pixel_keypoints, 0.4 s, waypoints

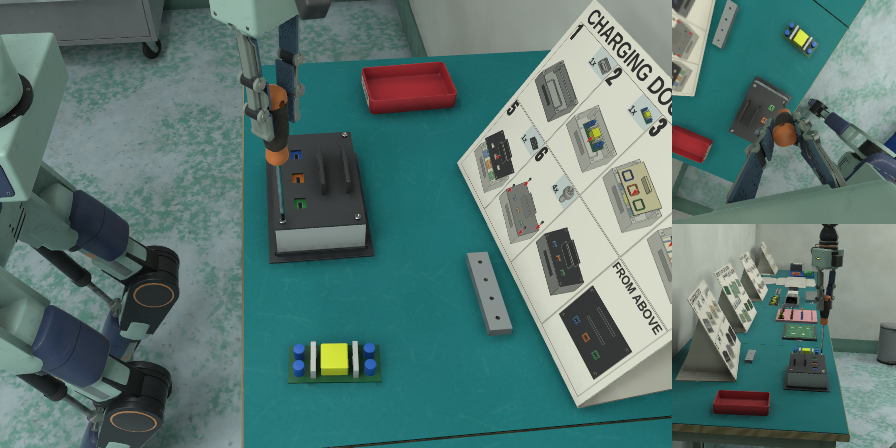R -67 -125 719, 0 68 73, -62 57 -53, 31. Base. Camera 687, 0 -68 -74

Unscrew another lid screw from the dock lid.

R428182499446332480427330518 B500500500
